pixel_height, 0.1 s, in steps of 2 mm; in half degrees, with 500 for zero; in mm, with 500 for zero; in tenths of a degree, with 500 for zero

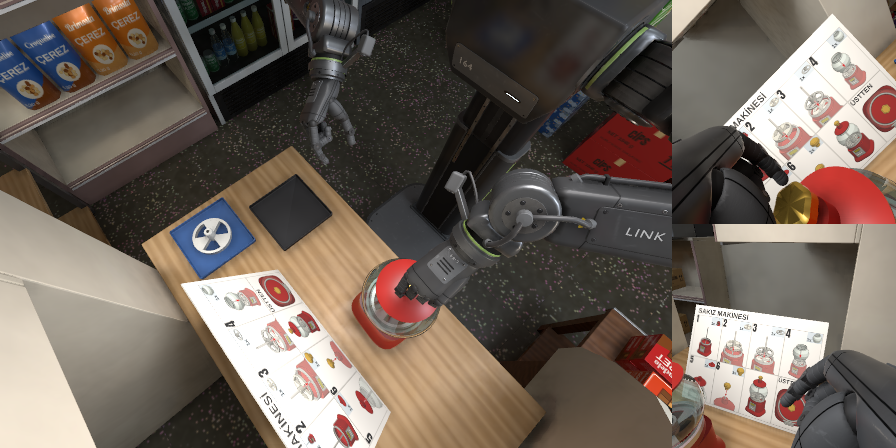R 0 472 354, 42 76 -49, -75 0 -66, 33, tips 13 8 105, 13 71 106, 5 37 63, -9 34 56, -18 33 50. L 123 496 116, 0 100 0, 81 0 59, 29, tips 13 -11 104, 13 -68 105, 5 -37 61, -9 -34 52, -18 -33 48. Base. Camera 1667, -1 92 40, 100 1 0

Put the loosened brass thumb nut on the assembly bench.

R336148597500500500501t500499500i500500500m500500500r500500500l499500500 L415281585500500500499t500501500i500499500m500501501r500500501l500500502 B500500500
